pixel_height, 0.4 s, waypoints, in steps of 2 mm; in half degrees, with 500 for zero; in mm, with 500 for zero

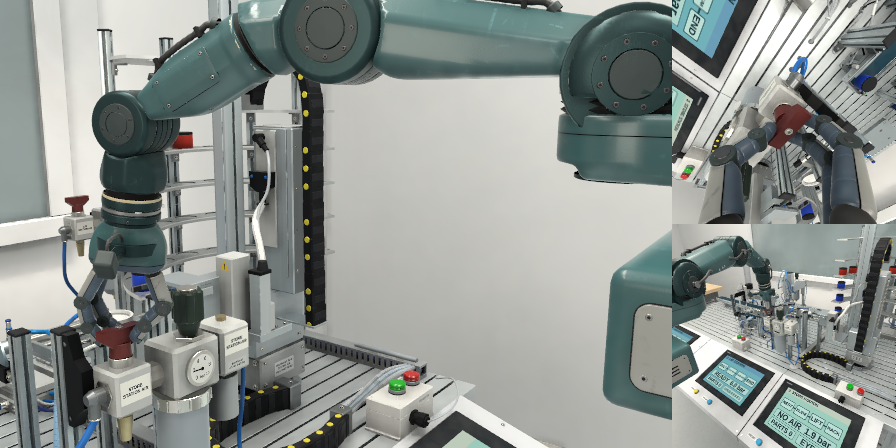R -230 250 696, -14 99 7, -99 -14 -6, 15, tips 0 -14 120, 10 22 123, -10 8 120. Camera 1333, 0 19 98, 100 0 0

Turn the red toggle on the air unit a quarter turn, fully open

R122324545499506500497t500499500i500501500m500501500
